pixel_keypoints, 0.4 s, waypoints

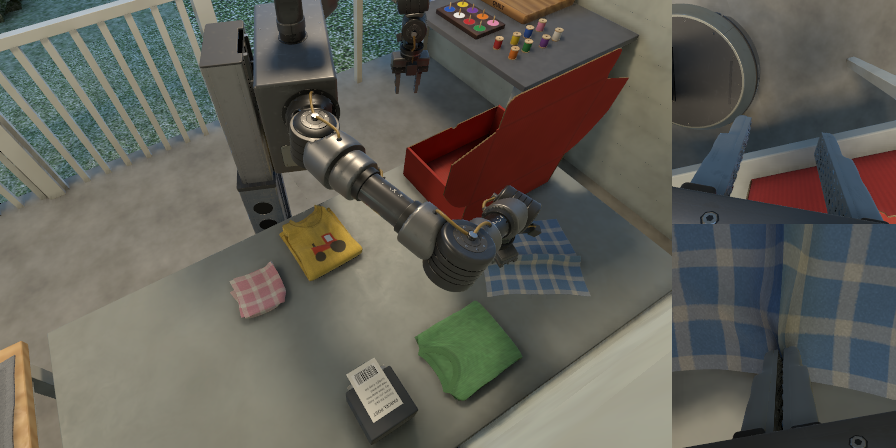R 436 94 1084, 23 47 85, 33 79 -52, 2. L 231 -444 1285, 4 58 81, 100 -5 -1, 50. Base. Camera 1777, -5 -57 -82

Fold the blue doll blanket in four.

R643523499638548497640554501 L573246500 B500500500
